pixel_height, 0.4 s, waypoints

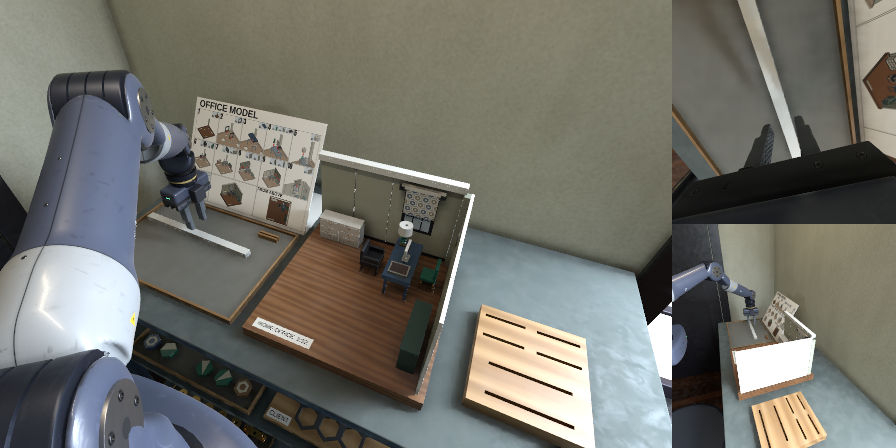R -353 591 704, 0 100 0, 44 0 90, 32. Base. Camera 660, 1 65 76, 100 -1 0

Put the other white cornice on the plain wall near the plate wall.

R200233021500501500500 B500500500
